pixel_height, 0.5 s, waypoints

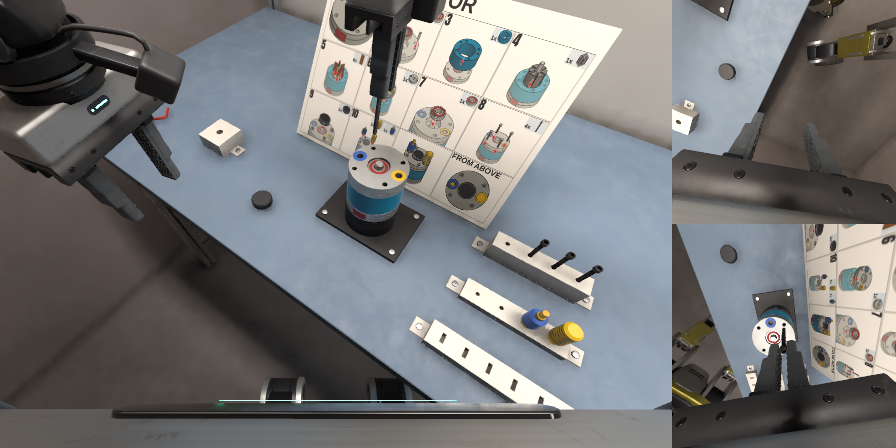R 56 206 331, 0 100 0, 51 0 86, 9. L -199 246 204, 0 100 0, -36 0 -93, 50. Base. Head 0 57. Camera 441, 0 84 54, 100 0 0

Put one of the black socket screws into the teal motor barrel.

R380089224500500500492 L148187195 B500500500 E500500
